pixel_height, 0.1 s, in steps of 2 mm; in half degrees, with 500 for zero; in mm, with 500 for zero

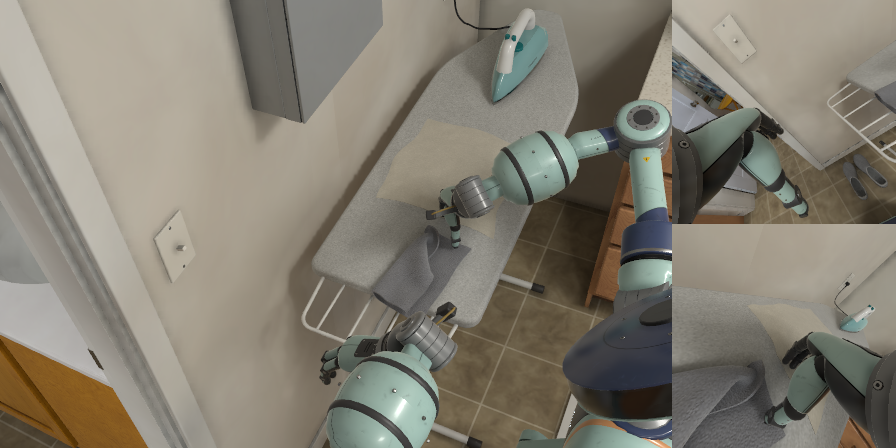R 147 1193 1063, 0 100 0, -11 0 99, 74, tips 15 2 124, 21 91 125, 4 92 125, -13 91 121. L -35 1036 608, 0 100 0, 89 0 -46, 96, tips 15 12 123, 21 -106 124, 4 -106 125, -13 -107 122. Camera 2097, -6 74 67, 100 8 0

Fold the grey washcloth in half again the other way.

R449224457500514500482t500511500i500489500m500490500r500489500 L367379531
